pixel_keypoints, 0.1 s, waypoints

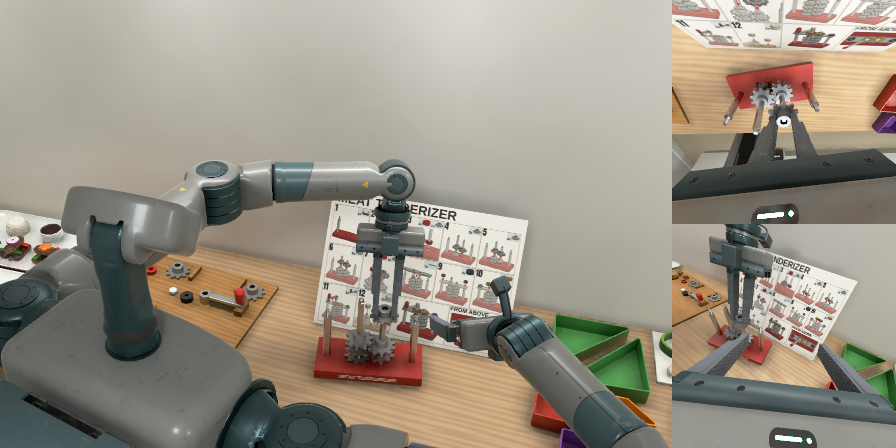R 246 174 1422, -15 -2 99, 99 -8 15, 128. L 96 167 1540, -6 97 25, 99 8 -6, 25. Base. Camera 1169, 2 -82 -57

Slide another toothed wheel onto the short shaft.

R657656500 L552539500553626501542625500 B500500500
